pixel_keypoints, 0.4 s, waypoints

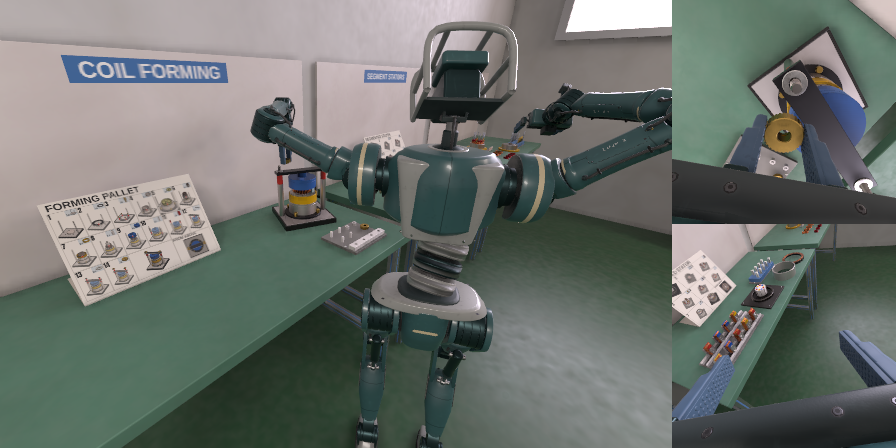R 686 -322 1056, 19 5 98, 97 11 -19, 110. L -205 -263 1263, -1 90 44, 39 -40 83, 36. Base. Camera 599, 2 -90 -43

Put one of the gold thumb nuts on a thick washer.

R715339500 L443361509446404497443406521 B500500500
